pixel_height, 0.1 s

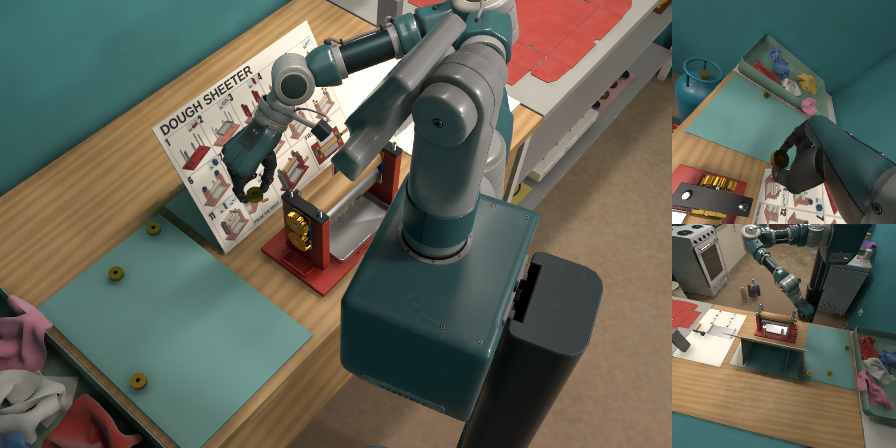R -141 993 823, -1 100 0, -78 -1 -63, 12, tips 15 29 124, 15 67 125, 7 44 63, -10 42 56, -22 42 51. Base. Camera 1220, 0 80 60, 100 0 0

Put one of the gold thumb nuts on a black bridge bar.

R279181230500500499488t501514496i502486496m500500500r500500500l501499501 B500500500
